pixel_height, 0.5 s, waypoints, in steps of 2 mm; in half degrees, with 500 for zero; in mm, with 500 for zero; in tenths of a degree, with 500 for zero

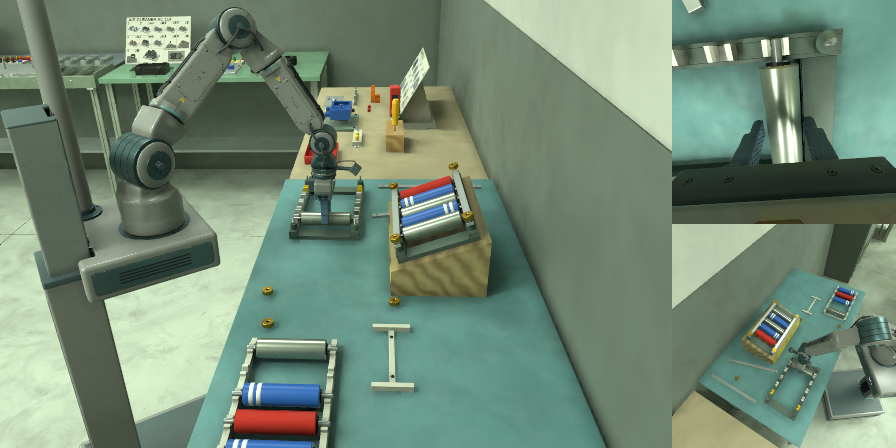R -49 741 1496, 0 100 0, -9 0 -100, 46. Base. Camera 1637, -1 46 89, 100 3 0

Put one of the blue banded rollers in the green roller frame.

R322212470500525500508 B500500500
